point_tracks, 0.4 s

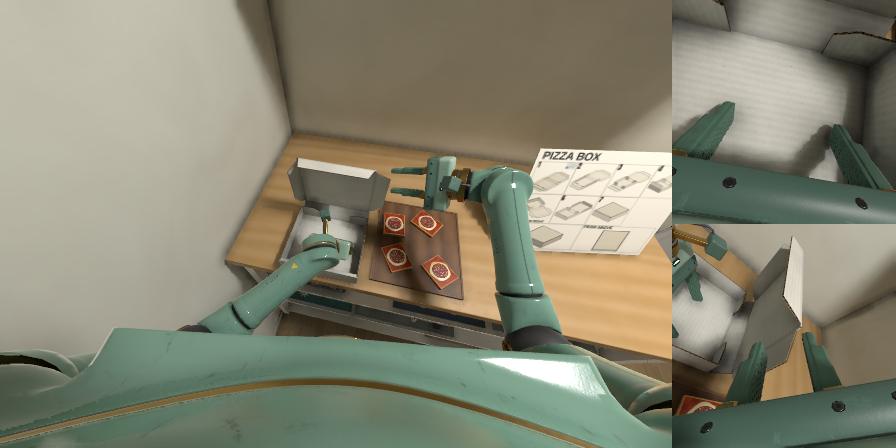R 148 -105 546, -81 -17 56, -6 -93 -37, 37. L -5 57 698, 14 -3 99, 97 20 -13, 95. Base. Camera 1512, 0 -55 -83
0: (449.9, 183.6, 0.479)
1: (395.4, 191.3, 0.556)
2: (396.4, 168.0, 0.535)
10: (326.4, 246.6, 0.579)
11: (351.5, 245.2, 0.690)
12: (315.6, 237.4, 0.706)
base: (0.000, 0.000, 0.000)

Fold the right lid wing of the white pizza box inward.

0: (450.2, 176.7, 0.465)
1: (397.6, 190.7, 0.553)
2: (397.9, 167.1, 0.543)
10: (326.2, 246.7, 0.581)
11: (351.2, 245.5, 0.692)
12: (315.4, 237.6, 0.708)
